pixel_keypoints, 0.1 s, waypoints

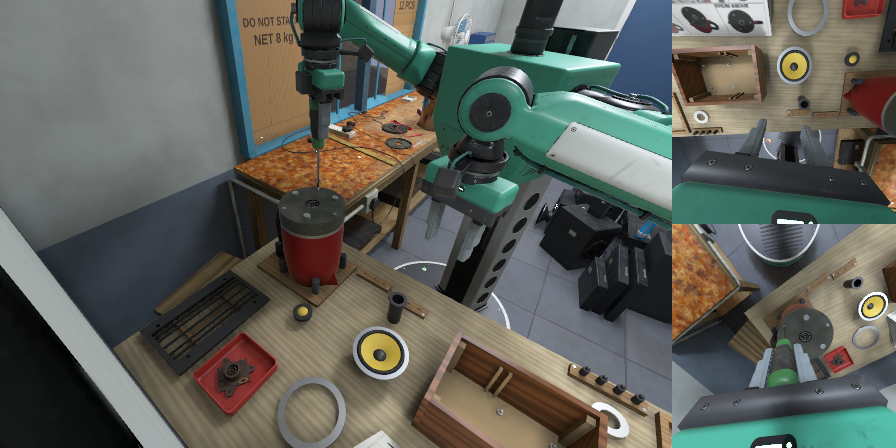R -35 -200 645, -5 79 61, 48 55 -68, 29. L 175 28 475, -4 79 61, -63 -49 60, 50. Base. Camera 602, 4 -79 -61

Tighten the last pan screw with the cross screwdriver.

R483269502484358488482364516 L633423499592508500630543499 B500500499
